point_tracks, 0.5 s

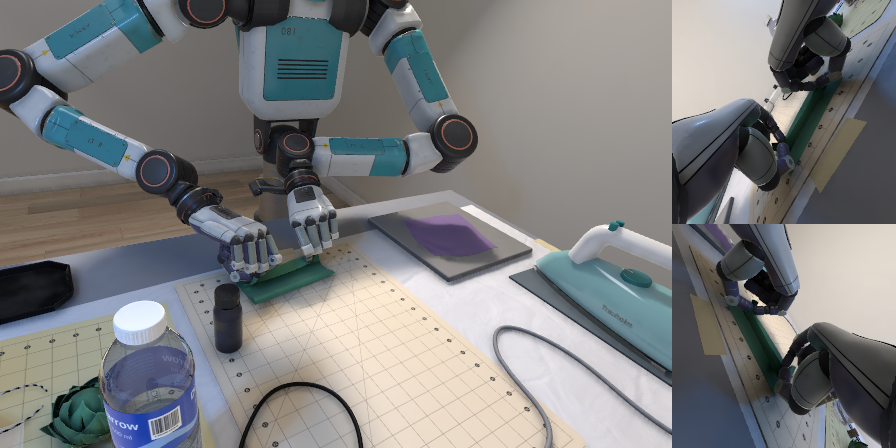R -123 93 644, 21 97 9, 90 -15 -41, 0, tips 16 40 103, 21 53 101, 7 32 75, -8 30 69, -17 30 59. L -40 69 706, 21 97 10, -12 -7 99, 0, tips 17 -39 102, 20 -55 102, 7 -33 74, -8 -29 68, -17 -31 59. Camera 407, 9 -88 -47
0: (237.2, 207.3, 0.632)
1: (250.0, 283.9, 0.648)
2: (260.6, 282.7, 0.640)
3: (0.016, 0.040, 0.103)
4: (0.021, 0.053, 0.101)
5: (0.007, 0.032, 0.075)
6: (-0.008, 0.030, 0.069)
7: (-0.017, 0.030, 0.059)
10: (296.1, 194.4, 0.694)
11: (311.0, 263.0, 0.716)
12: (311.8, 265.0, 0.696)
13: (0.017, -0.039, 0.102)
14: (0.020, -0.055, 0.102)
15: (0.007, -0.033, 0.074)
16: (-0.008, -0.029, 0.068)
17: (-0.017, -0.031, 0.059)

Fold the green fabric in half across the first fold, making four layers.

0: (240.2, 201.2, 0.619)
1: (243.9, 277.0, 0.652)
2: (261.9, 277.6, 0.639)
3: (0.017, 0.026, 0.104)
4: (0.017, 0.071, 0.106)
5: (0.006, 0.036, 0.087)
6: (-0.009, 0.032, 0.077)
7: (-0.017, 0.032, 0.068)
10: (299.9, 188.5, 0.683)
11: (308.4, 255.5, 0.725)
12: (309.9, 260.9, 0.694)
13: (0.018, -0.026, 0.103)
14: (0.018, -0.071, 0.106)
15: (0.007, -0.035, 0.083)
16: (-0.009, -0.031, 0.078)
17: (-0.018, -0.032, 0.069)
